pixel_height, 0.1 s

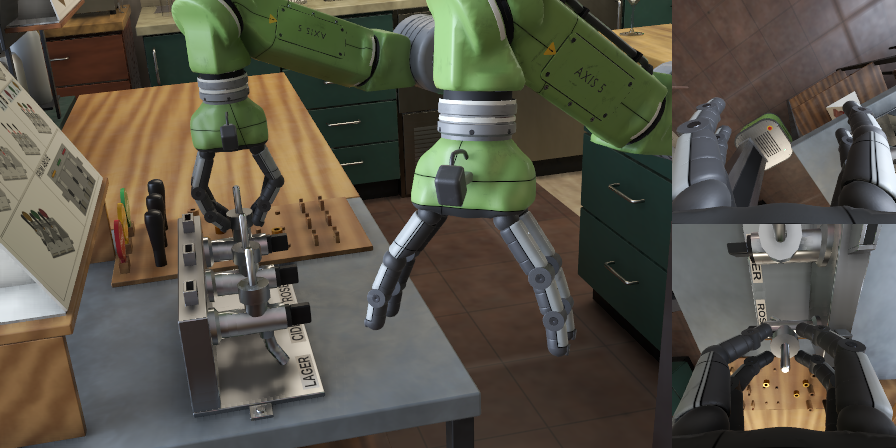R -150 374 970, 0 100 0, -99 0 -16, 26, tips 19 -21 146, 18 21 147, -18 21 146, -18 -21 146. L 84 333 588, -8 98 -18, -92 0 39, 126, tips 18 74 147, 18 -74 147, -18 -74 147, -18 74 147. Base. Camera 501, -3 38 92, 100 7 0

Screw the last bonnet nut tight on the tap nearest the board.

R239212127500448500501i500500500m500500500r500500500 L468318168 B500500500
